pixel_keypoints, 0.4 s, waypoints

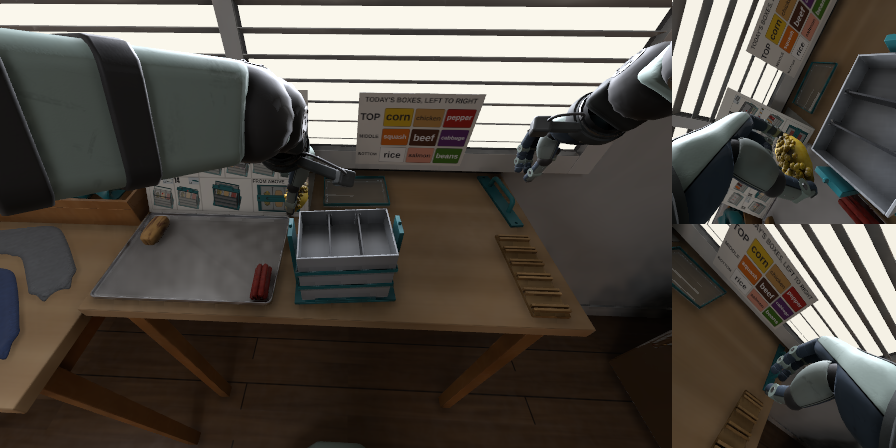R 322 -89 472, 1 69 72, 15 -71 68, 12, tips 12 27 104, 20 52 105, 5 52 105, -8 34 56. L -65 -51 465, -17 67 72, -16 70 -69, 45, tips 13 -1 105, 13 -79 106, 5 -37 52, -8 -36 47. Base. Head 3 46. Camera 513, 0 -70 -72

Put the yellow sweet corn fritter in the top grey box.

R729312501690426504685413497t500500500i500500500m500500500r500500500 L486396537475504535476472514t501487501i501512501m500500500r500500500 B500500500
